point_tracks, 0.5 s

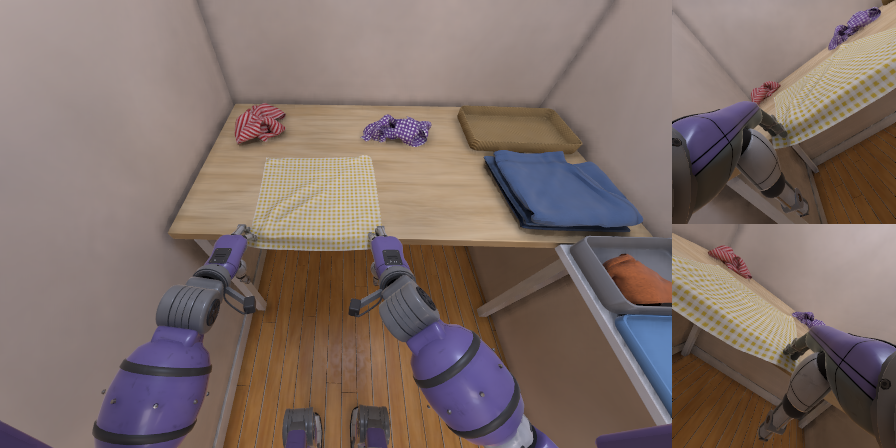R 97 83 586, 0 25 97, 0 -97 25, 96, tips 15 -11 123, 24 105 125, 6 105 125, -10 40 66. L -215 79 590, -1 24 97, 0 97 -24, 94, tips 15 11 123, 23 -91 127, 6 -105 125, -10 -40 66. Base. Head 0 54. Camera 1318, 0 -58 -81
0: (384.2, 250.0, 0.470)
1: (375.5, 281.2, 0.572)
2: (373.3, 233.7, 0.600)
3: (0.015, -0.011, 0.123)
4: (0.024, 0.105, 0.125)
5: (0.006, 0.105, 0.125)
6: (-0.010, 0.040, 0.066)
10: (227.1, 248.4, 0.474)
11: (246.1, 278.9, 0.576)
12: (250.1, 232.4, 0.604)
13: (0.015, 0.011, 0.123)
14: (0.023, -0.091, 0.127)
15: (0.006, -0.105, 0.125)
16: (-0.010, -0.040, 0.066)
base: (0.000, 0.000, 0.000)
head: (0.000, 0.950)

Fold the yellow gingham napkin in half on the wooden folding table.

0: (384.0, 249.7, 0.470)
1: (375.4, 281.1, 0.572)
2: (373.3, 233.6, 0.601)
5: (0.006, 0.104, 0.126)
6: (-0.010, 0.040, 0.065)
10: (227.4, 248.2, 0.475)
11: (246.1, 279.4, 0.577)
12: (250.3, 232.4, 0.606)
13: (0.015, 0.010, 0.123)
14: (0.024, -0.104, 0.125)
15: (0.006, -0.104, 0.125)
16: (-0.010, -0.040, 0.065)
